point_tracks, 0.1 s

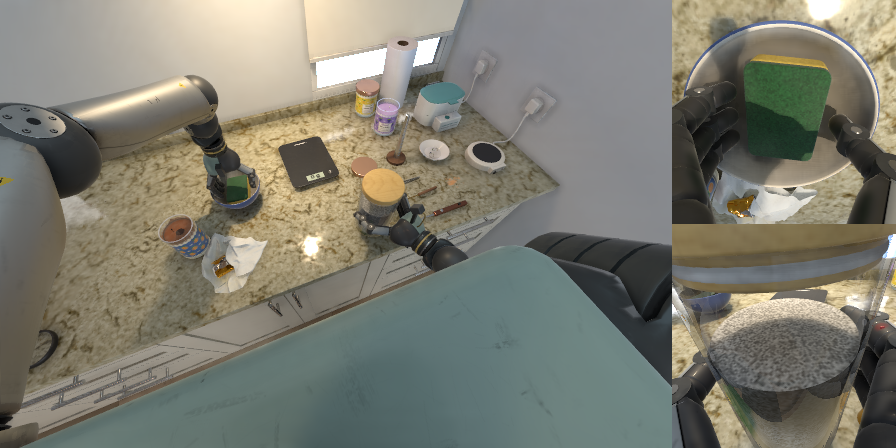R 101 -50 639, -66 -59 46, 75 -57 34, 89, tips 0 -53 145, 23 53 147, 0 54 147, -23 55 147. L -310 -117 743, 0 51 86, 98 -17 10, 78, tips 0 49 145, 23 -47 147, 0 -47 147, -23 -48 147. Camera 642, 0 -51 -86
0: (408.8, 231.7, 0.584)
1: (358.2, 215.7, 0.620)
2: (386.5, 193.5, 0.658)
3: (0.000, -0.053, 0.145)
4: (0.023, 0.053, 0.147)
5: (0.000, 0.054, 0.147)
6: (-0.023, 0.055, 0.147)
10: (219.4, 156.6, 0.640)
11: (251.4, 182.9, 0.748)
12: (219.1, 187.9, 0.738)
13: (0.000, 0.049, 0.145)
14: (0.023, -0.047, 0.147)
15: (0.000, -0.047, 0.147)
16: (-0.023, -0.048, 0.147)

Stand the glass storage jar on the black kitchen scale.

0: (406.0, 227.5, 0.585)
1: (357.7, 210.3, 0.624)
2: (382.2, 191.3, 0.656)
3: (0.000, -0.031, 0.144)
4: (0.023, 0.039, 0.147)
5: (0.000, 0.041, 0.147)
6: (-0.023, 0.042, 0.147)
10: (217.0, 152.0, 0.626)
11: (250.1, 179.5, 0.735)
12: (217.0, 184.6, 0.724)
13: (0.000, 0.050, 0.145)
14: (0.023, -0.047, 0.146)
16: (-0.023, -0.048, 0.146)
